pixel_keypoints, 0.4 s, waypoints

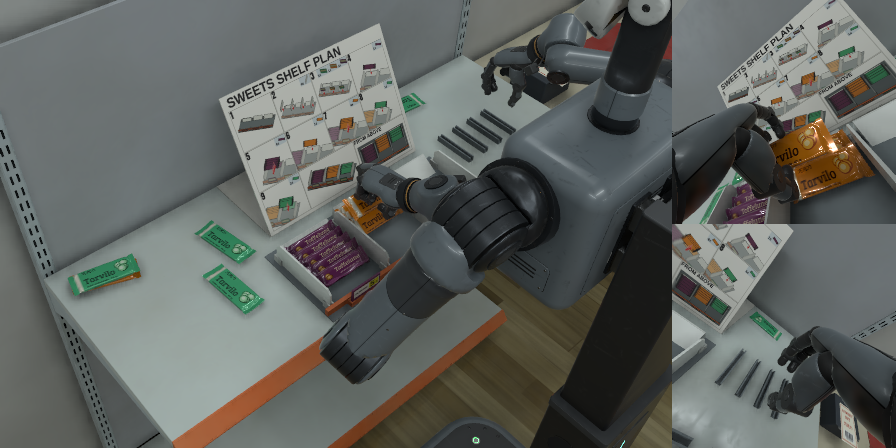R 361 -284 1715, -3 68 73, -66 -56 50, 42, tips 17 17 124, 26 76 125, 6 76 125, -13 40 67. L 69 -50 1573, -30 41 86, 69 72 -10, 24, tips 16 -18 108, 26 -74 108, 6 -45 63, -13 -42 57. Base. Camera 1194, 3 -69 -73

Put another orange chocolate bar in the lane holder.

R674235500675316499651294501t500500500i501500500m500500500r500500499 L561424508544471508533455507t501492498i499507498m500500500r500500500 B500500500
